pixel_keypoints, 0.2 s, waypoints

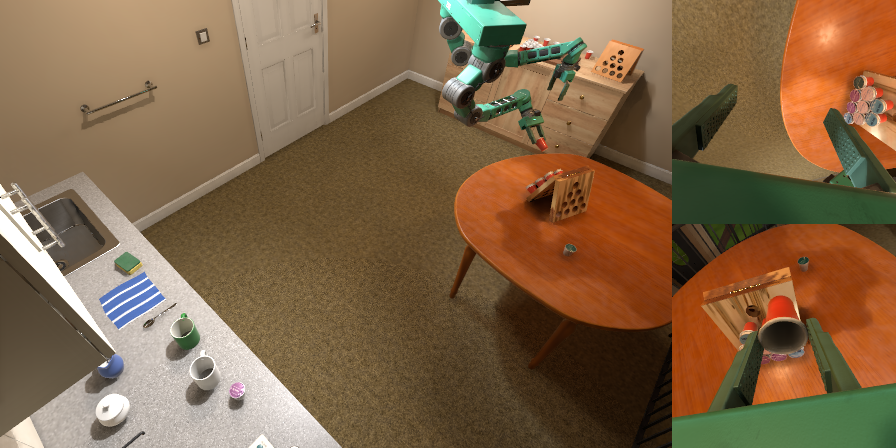R 1037 -418 1954, 31 94 -12, -93 27 -25, 50. L 1195 -714 2089, 0 68 73, 12 73 -68, 104. Base. Camera 1301, 0 -68 -73

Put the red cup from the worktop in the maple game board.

R692345500705375499696379501 L726272500722312500711295500 B504510512
